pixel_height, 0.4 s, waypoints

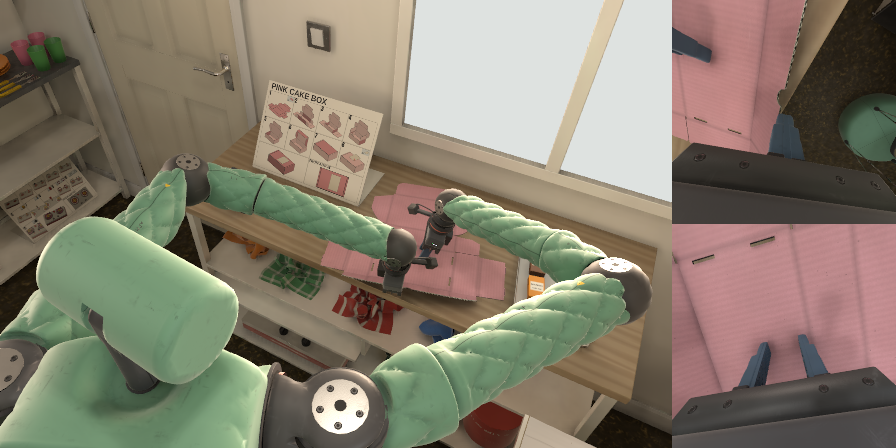R 239 1119 997, -25 97 7, 25 0 97, 40. L 143 1084 844, 5 98 20, -24 21 -95, 0. Base. Camera 1136, -1 71 71, 100 1 0

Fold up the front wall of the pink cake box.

R421255007500500500501 L394274058526498480501 B500500500
